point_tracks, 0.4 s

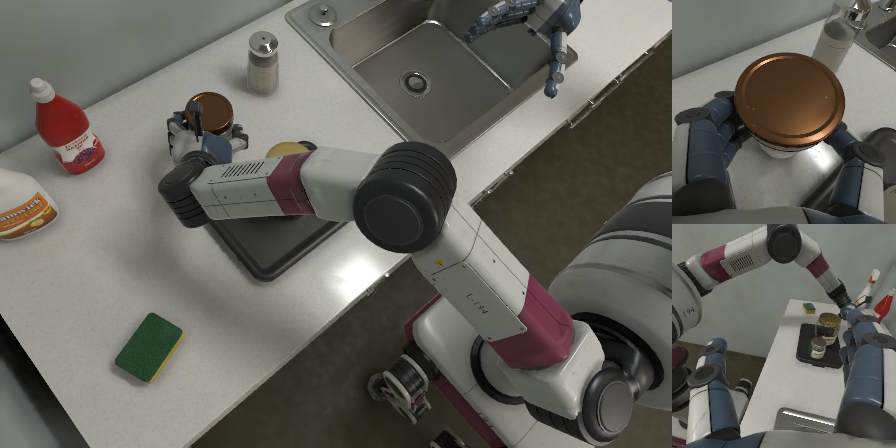R 276 -258 762, -62 75 -23, -77 -63 1, 126, tips 0 -75 145, 23 74 147, 0 74 147, -23 74 147. L -227 -171 890, -10 -56 82, 99 3 14, 70, tips 0 46 145, 23 -40 146, 0 -42 146, -23 -40 146. Camera 863, 15 -39 -91
0: (554.1, 5.4, 0.789)
1: (550.7, 86.0, 0.761)
2: (477.1, 26.5, 0.763)
3: (0.000, -0.075, 0.145)
4: (0.023, 0.074, 0.147)
5: (0.000, 0.074, 0.147)
6: (-0.023, 0.074, 0.147)
10: (201.0, 158.1, 0.792)
11: (234.6, 129.6, 0.897)
12: (183.5, 126.7, 0.884)
13: (0.000, 0.046, 0.145)
14: (0.023, -0.040, 0.146)
15: (0.000, -0.042, 0.146)
16: (-0.023, -0.040, 0.146)

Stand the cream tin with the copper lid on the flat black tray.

0: (554.5, 5.4, 0.789)
1: (551.1, 86.0, 0.761)
2: (477.5, 26.5, 0.763)
10: (198.4, 144.4, 0.752)
11: (229.5, 115.7, 0.856)
12: (184.9, 113.1, 0.846)
13: (0.000, 0.024, 0.142)
14: (0.023, -0.026, 0.145)
15: (0.000, -0.027, 0.145)
16: (-0.023, -0.025, 0.145)
